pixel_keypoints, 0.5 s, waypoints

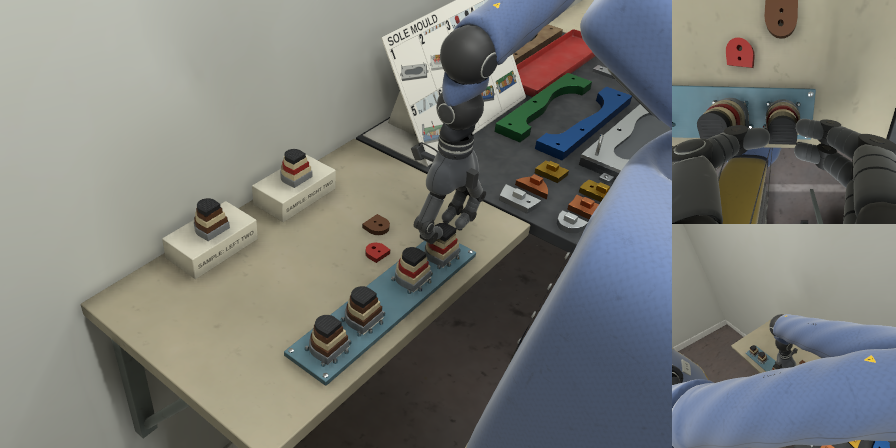R 204 10 1407, 0 77 64, 70 -46 55, 29, tips 0 -28 159, 15 23 161, -15 24 160. Base. Camera 967, 1 -78 -63

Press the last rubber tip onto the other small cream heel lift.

R614431501602515504613502498t500508496i500492497m500495498 B500500500
